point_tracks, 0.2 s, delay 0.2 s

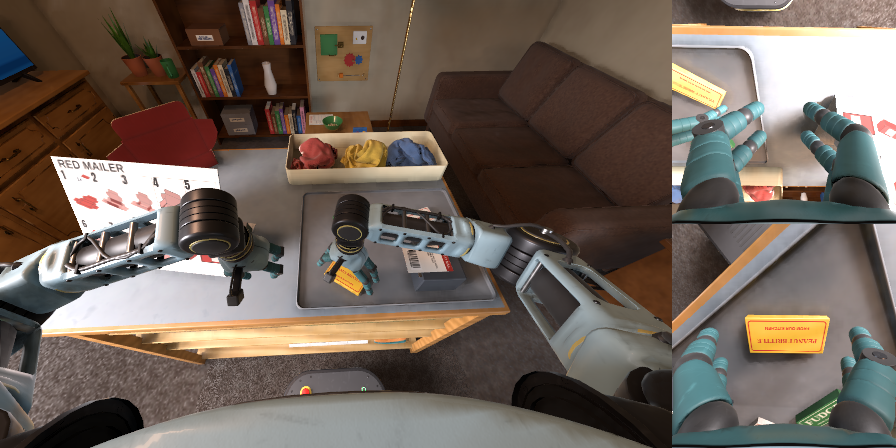R 30 123 585, 0 61 80, -85 -42 32, 112, tips 19 -74 127, 19 74 127, -19 74 127, -19 -74 127. L -164 92 486, -1 43 90, -100 4 -3, 40, tips 18 28 131, 19 -28 131, -19 -28 131, -19 28 131. Base. Head -3 53. Camera 1418, 0 -60 -80
0: (348.3, 246.2, 0.490)
1: (369.0, 282.9, 0.564)
2: (325.3, 258.5, 0.607)
3: (0.019, -0.074, 0.127)
4: (0.019, 0.074, 0.127)
5: (-0.019, 0.074, 0.127)
6: (-0.019, -0.074, 0.127)
10: (238.9, 247.4, 0.378)
11: (245.6, 266.1, 0.485)
12: (273.4, 264.9, 0.487)
13: (0.018, 0.028, 0.131)
14: (0.019, -0.028, 0.131)
15: (-0.019, -0.028, 0.131)
16: (-0.019, 0.028, 0.131)
base: (0.000, 0.000, 0.000)
head: (-0.051, 0.919)

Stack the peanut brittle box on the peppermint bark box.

0: (347.9, 249.0, 0.499)
1: (367.6, 285.3, 0.573)
2: (325.1, 260.1, 0.616)
5: (-0.019, 0.074, 0.126)
10: (239.1, 247.4, 0.378)
11: (245.7, 266.0, 0.486)
12: (273.7, 264.8, 0.488)
14: (0.019, -0.029, 0.131)
15: (-0.019, -0.029, 0.131)
16: (-0.019, 0.028, 0.132)
